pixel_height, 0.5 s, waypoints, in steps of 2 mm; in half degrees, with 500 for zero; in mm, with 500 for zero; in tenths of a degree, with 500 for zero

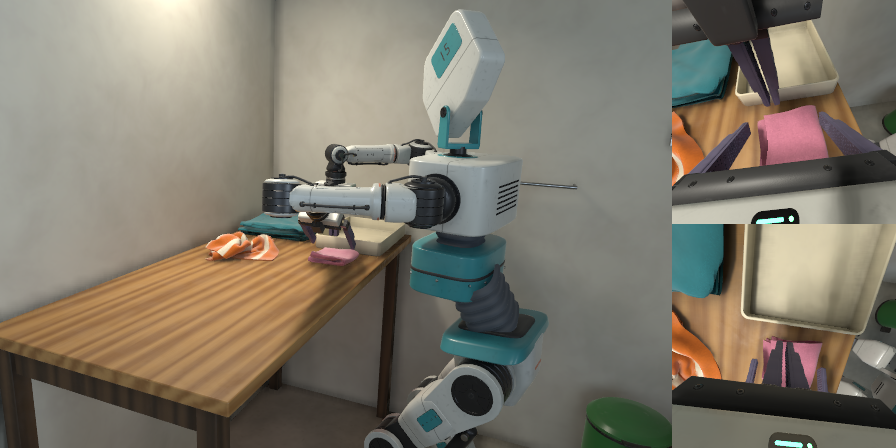R 9 412 1636, 1 100 1, 93 0 -37, 6. L 5 431 1582, 26 70 66, 93 1 -38, 128. Base. Camera 1290, 1 23 97, 100 -4 0

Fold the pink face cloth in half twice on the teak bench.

R333231439500500500502 L332248416500499499500
